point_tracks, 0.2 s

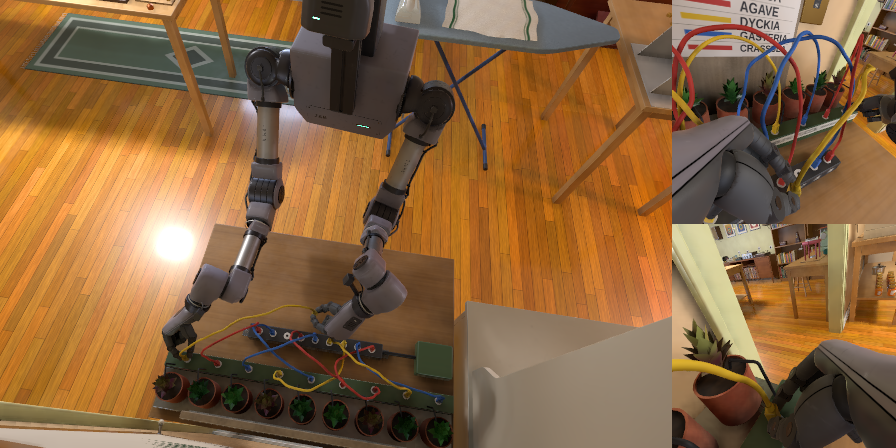R -401 344 1040, 11 95 30, -99 10 4, 0, tips 16 35 124, 21 55 125, 5 45 63, -12 43 56, -28 41 51. L -48 237 1023, -58 -2 81, 39 -88 26, 0, tips 15 -36 124, 21 -56 125, 5 -45 63, -12 -43 55, -28 -40 51. Base. Camera 1158, 3 -48 -87
0: (172.8, 313.3, 1.003)
1: (187.2, 352.8, 1.039)
2: (179.7, 353.5, 1.040)
3: (0.016, 0.035, 0.124)
4: (0.021, 0.055, 0.125)
5: (0.005, 0.045, 0.063)
6: (-0.012, 0.043, 0.056)
7: (-0.028, 0.041, 0.051)
10: (344.3, 324.5, 0.925)
11: (318.1, 310.3, 1.025)
12: (315.0, 317.5, 1.020)
13: (0.015, -0.036, 0.124)
14: (0.021, -0.056, 0.125)
15: (0.005, -0.045, 0.063)
16: (-0.012, -0.043, 0.055)
17: (-0.028, -0.040, 0.051)
base: (0.000, 0.000, 0.000)

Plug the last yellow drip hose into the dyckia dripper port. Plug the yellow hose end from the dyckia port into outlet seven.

0: (174.8, 314.0, 1.011)
1: (189.4, 352.8, 1.048)
2: (181.9, 353.5, 1.049)
3: (0.020, 0.056, 0.116)
4: (0.019, 0.035, 0.115)
7: (-0.027, 0.040, 0.051)
10: (344.6, 324.2, 0.926)
11: (318.4, 310.0, 1.026)
12: (315.3, 317.3, 1.021)
13: (0.021, -0.058, 0.116)
14: (0.019, -0.033, 0.114)
16: (-0.012, -0.043, 0.056)
